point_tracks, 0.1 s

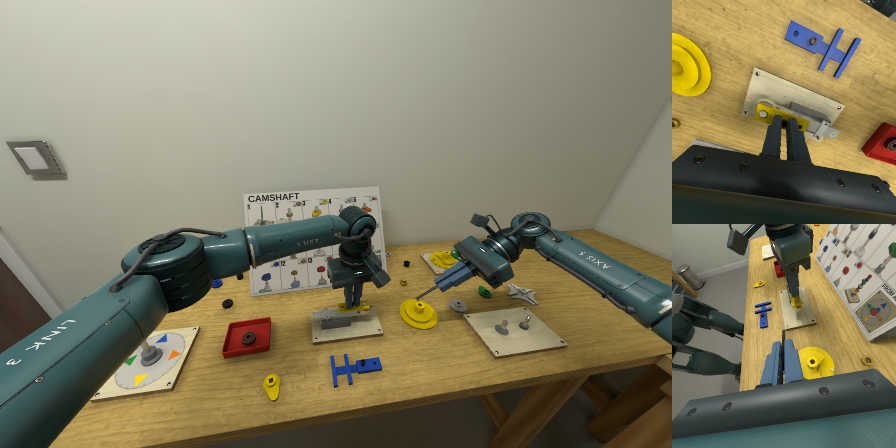R 237 133 499, -81 57 15, -15 -45 88, 4. L 40 185 537, 0 89 46, -95 14 -27, 9. Base. Camera 1311, 0 -89 -46
0: (490.5, 252.9, 0.481)
1: (444.5, 286.3, 0.488)
2: (438.3, 278.9, 0.510)
10: (353.6, 259.7, 0.481)
11: (346.0, 301.6, 0.533)
12: (357.2, 298.8, 0.541)
base: (0.000, 0.000, 0.000)

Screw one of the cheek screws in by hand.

0: (490.5, 252.9, 0.481)
1: (444.0, 285.7, 0.490)
2: (438.8, 279.4, 0.508)
10: (353.4, 259.7, 0.481)
11: (346.1, 300.0, 0.537)
12: (357.1, 300.3, 0.537)
